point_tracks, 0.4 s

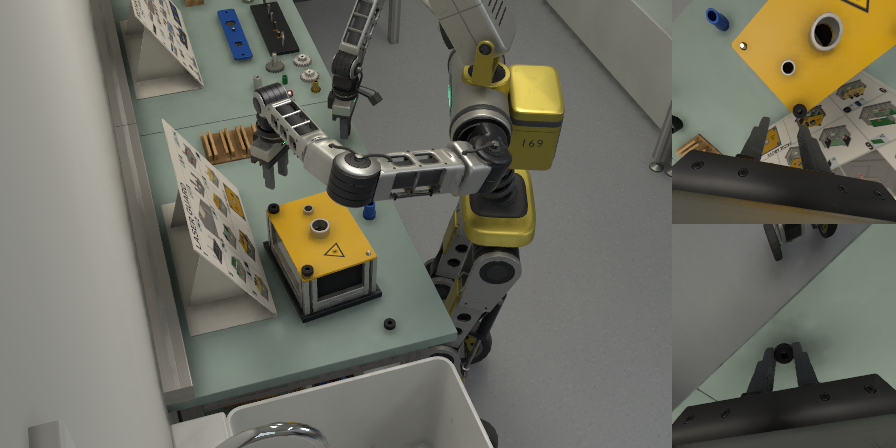R 25 -249 2263, 0 69 72, -22 70 -68, 25. L -131 -104 1867, 0 70 72, -51 61 -60, 40. Base. Camera 1475, 0 -70 -72
0: (344.8, 93.1, 2.177)
1: (346.3, 124.2, 2.278)
2: (342.7, 134.8, 2.248)
10: (272.6, 133.4, 1.781)
11: (267.9, 183.7, 1.850)
12: (283.0, 167.9, 1.885)
base: (0.000, 0.000, 0.000)

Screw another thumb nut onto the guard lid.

0: (344.5, 75.4, 2.138)
1: (345.0, 110.7, 2.232)
2: (344.0, 115.8, 2.217)
10: (272.7, 133.4, 1.781)
11: (267.9, 183.7, 1.849)
12: (283.0, 167.9, 1.885)
